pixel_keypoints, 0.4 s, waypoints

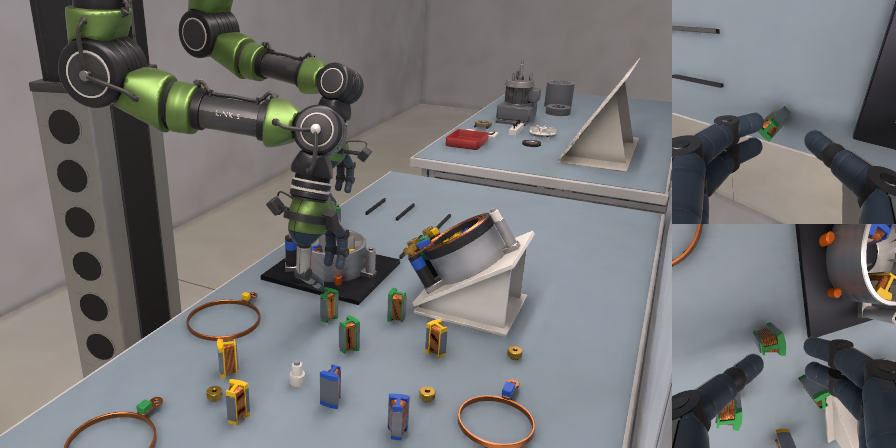R -17 76 1048, 18 76 63, 50 -62 60, 33, tips 0 -26 145, 12 25 146, -12 25 146. L 3 -66 1372, 12 74 66, -45 63 -63, 34, tips 0 26 145, 12 -25 147, -12 -25 146. Base. Camera 1365, 0 -92 -38

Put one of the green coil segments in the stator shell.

R474484500480586498498550501i500500500m500500500 L504378521502459518497432524t500500500i500500500m500500500 B500500500
